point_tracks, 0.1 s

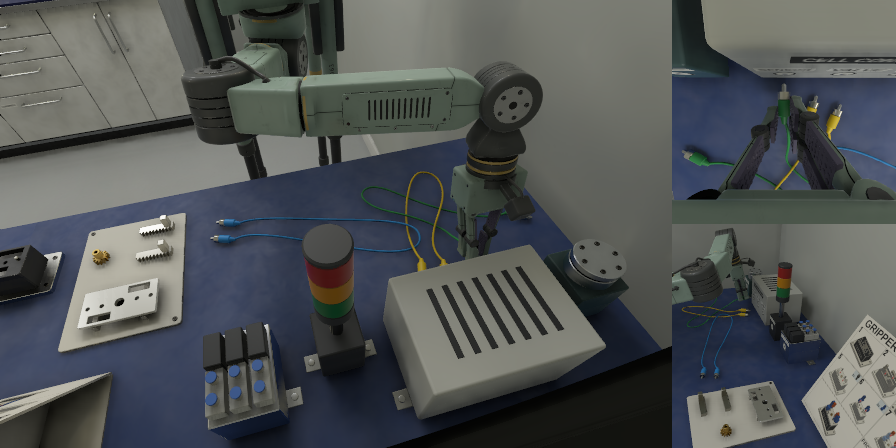R 228 41 567, 10 80 59, -97 21 -12, 13. Base. Camera 1394, -4 -63 -77
0: (485.9, 184.5, 0.496)
1: (483.9, 245.8, 0.569)
2: (465.1, 250.3, 0.565)
base: (0.000, 0.000, 0.000)

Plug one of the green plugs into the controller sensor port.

0: (489.7, 189.9, 0.489)
1: (483.8, 252.3, 0.561)
2: (472.2, 255.1, 0.558)
